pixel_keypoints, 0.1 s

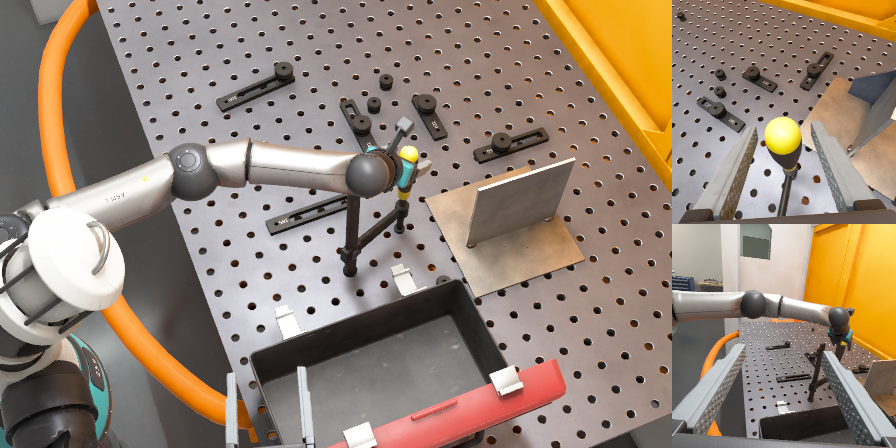R -90 205 1203, -9 -80 59, 100 -8 4, 80. L 131 -117 1632, 36 -18 91, 86 43 -26, 56. Camera 2441, 0 -53 -85

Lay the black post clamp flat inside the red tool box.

R435858500 L544410494588415492551389495
